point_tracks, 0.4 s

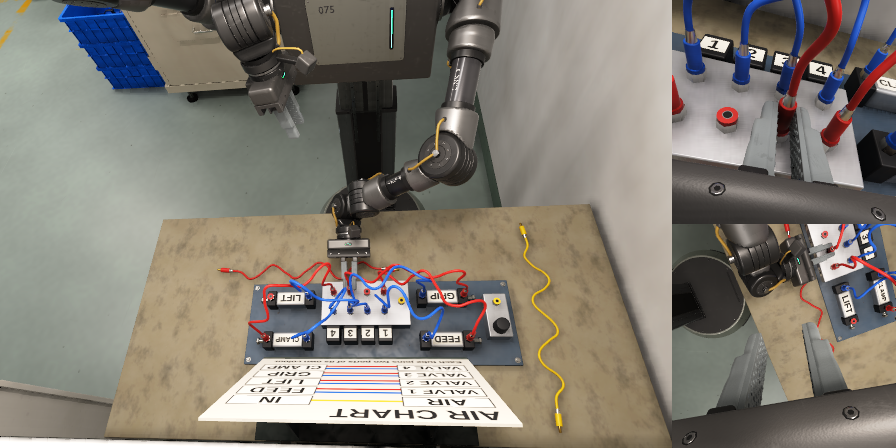R -79 -190 757, 30 57 76, -17 82 -55, 30. L 36 161 1026, 2 99 -15, -99 3 10, 12. Base. Camera 1048, -11 -49 -87
0: (266.7, 69.9, 0.666)
1: (296.8, 115.4, 0.771)
2: (290.9, 133.2, 0.743)
10: (347.9, 238.8, 1.043)
11: (342.7, 284.7, 1.027)
12: (354.9, 284.5, 1.024)
base: (0.000, 0.000, 0.000)

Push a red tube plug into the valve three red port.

0: (266.5, 71.1, 0.665)
1: (296.6, 116.3, 0.771)
2: (290.8, 134.1, 0.743)
10: (348.4, 240.4, 1.049)
11: (345.6, 286.0, 1.034)
12: (353.2, 285.8, 1.032)
